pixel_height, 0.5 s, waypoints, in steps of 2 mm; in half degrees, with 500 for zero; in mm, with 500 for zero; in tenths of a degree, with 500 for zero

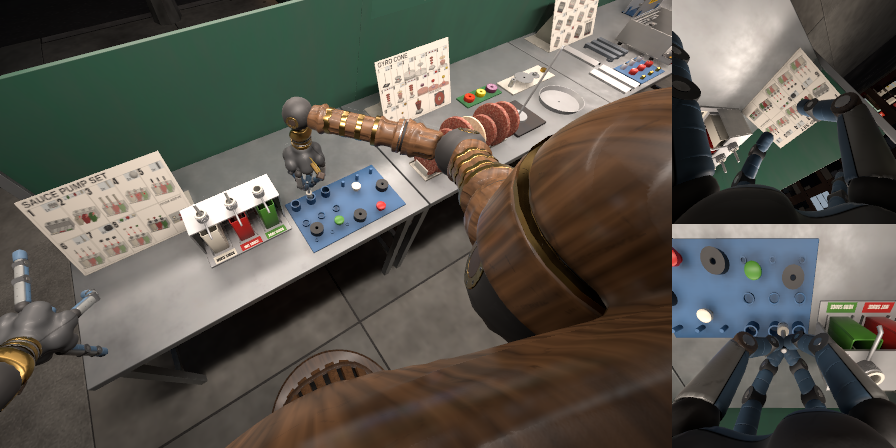R -98 781 637, 0 100 0, -97 0 25, 4, tips 0 -13 178, 13 0 179, 0 11 179, -11 0 179. L -640 691 191, -38 66 65, -86 0 -50, 57, tips 0 39 179, 146 0 158, 0 -38 179, -145 0 158. Base. Camera 1772, 0 86 52, 100 0 0

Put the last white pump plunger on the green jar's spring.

R251168542500500500496t500508495i488500493m501487493r512500493 L066303541500500500501t500500500i500500500m500500500r499500500 B500500500
